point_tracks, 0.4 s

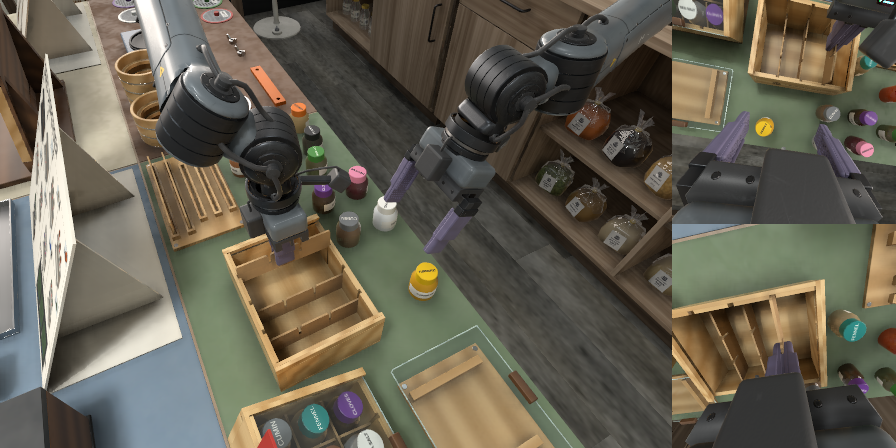R -81 44 644, -1 64 77, -47 -68 56, 2. L 111 -8 601, -39 72 57, -45 -69 56, 94. Base. Camera 1415, 1 -64 -77
0: (274.5, 198.0, 0.551)
1: (285.0, 257.4, 0.637)
2: (279.1, 246.9, 0.650)
10: (460.6, 147.9, 0.533)
11: (392.2, 191.5, 0.634)
12: (437.1, 246.5, 0.569)
base: (0.000, 0.000, 0.000)

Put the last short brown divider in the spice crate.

0: (274.7, 202.8, 0.560)
1: (284.8, 260.3, 0.646)
2: (279.6, 250.9, 0.657)
